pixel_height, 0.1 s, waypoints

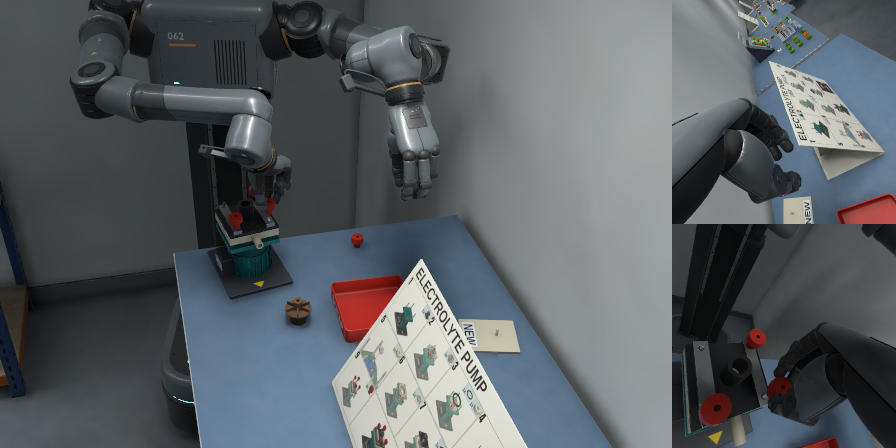R -119 867 1306, 0 100 1, 35 -1 93, 19, tips 16 29 124, 25 64 124, 6 64 124, -13 42 57. L 130 700 1105, 0 100 1, -34 -1 94, 24, tips 17 -26 124, 25 -67 124, 6 -67 124, -13 -41 66. Base. Camera 1066, 1 58 82, 100 -2 0

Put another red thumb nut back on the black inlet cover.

R266200196500500501486t503513496i499493498m500493497r500501499 L404184366500500500501t500500500i500500500r500500499 B500500500
